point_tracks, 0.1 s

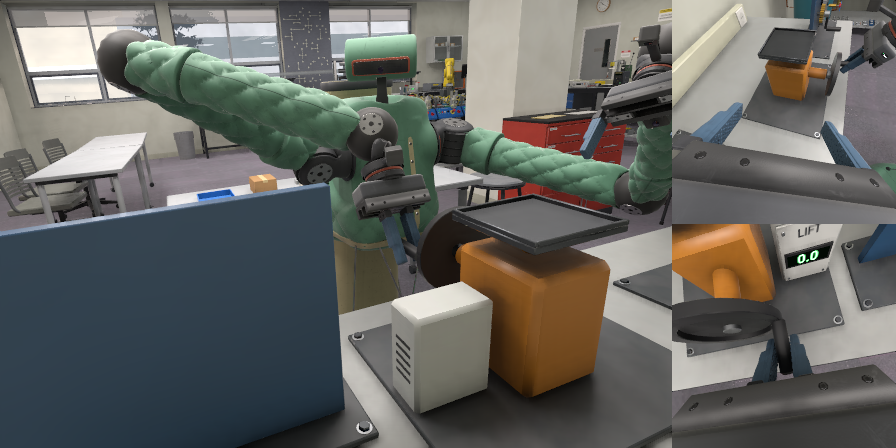R 112 47 648, 26 94 -23, -93 17 -33, 18. L 426 -118 607, -55 77 -32, -48 2 88, 110. Camera 1242, -6 -94 -32
0: (385.6, 182.3, 0.675)
1: (418.1, 251.0, 0.654)
2: (396.8, 255.9, 0.641)
10: (653.7, 86.5, 0.646)
11: (583.6, 149.3, 0.664)
12: (682.7, 131.9, 0.551)

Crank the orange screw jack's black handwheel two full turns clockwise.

0: (385.7, 182.3, 0.675)
1: (417.2, 251.3, 0.653)
2: (397.5, 255.6, 0.642)
10: (653.6, 86.6, 0.646)
11: (583.6, 149.3, 0.664)
12: (682.6, 131.8, 0.551)
